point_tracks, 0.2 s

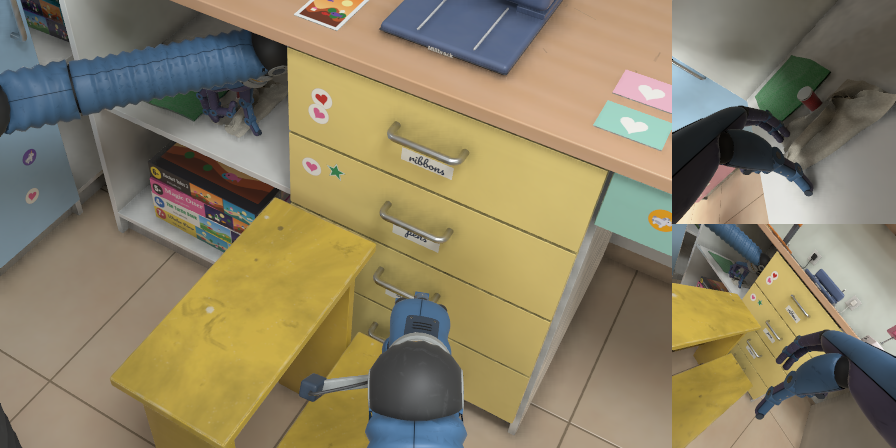R 77 166 946, 1 50 86, 20 -85 49, 65, tips 15 1 143, 24 81 142, 6 81 142, -9 31 71. L -187 -195 1557, -1 68 74, 87 37 -33, 74, tips 15 0 143, 23 -88 142, 6 -89 141, -9 -31 70. Camera 1448, 3 -67 -74
0: (408.1, 324.7, 0.842)
1: (395.5, 400.3, 0.925)
2: (406.9, 332.0, 0.967)
3: (0.015, 0.001, 0.143)
4: (0.024, 0.081, 0.142)
5: (0.006, 0.081, 0.142)
6: (-0.009, 0.031, 0.071)
10: (232.1, 70.2, 1.469)
11: (258.0, 129.2, 1.542)
12: (217.5, 113.4, 1.572)
13: (0.015, 0.000, 0.143)
14: (0.023, -0.088, 0.142)
15: (0.006, -0.089, 0.141)
16: (-0.009, -0.031, 0.070)

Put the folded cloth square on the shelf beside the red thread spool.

0: (408.2, 324.9, 0.843)
1: (395.6, 400.4, 0.925)
2: (407.0, 332.2, 0.967)
10: (230.2, 70.9, 1.471)
11: (256.0, 129.7, 1.544)
12: (216.5, 114.4, 1.574)
13: (0.015, 0.000, 0.142)
14: (0.023, -0.087, 0.143)
15: (0.006, -0.087, 0.142)
16: (-0.009, -0.031, 0.071)
